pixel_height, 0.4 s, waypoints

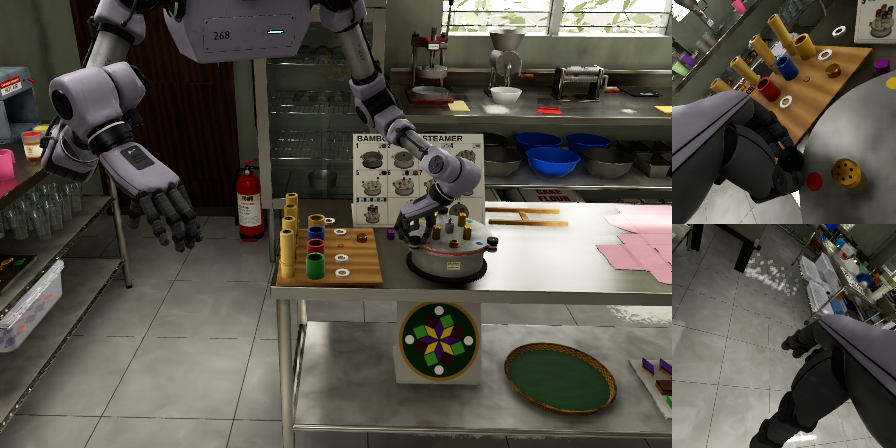R -265 392 812, 0 100 0, 89 0 -45, 96, tips 15 -12 123, 26 105 124, 5 106 125, -16 106 122, -40 102 103. L 210 688 1377, 0 100 -1, 94 0 -33, 27, tips 16 -25 124, 22 -68 125, 5 -66 125, -12 -43 56, -28 -40 51. Base. Camera 806, 0 43 90, 100 0 0

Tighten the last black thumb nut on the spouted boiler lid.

R162228413t500500500i500500500r500500500 L414237117500410500514t499508500i501494500m500492500r500502504l500501504 B500500500
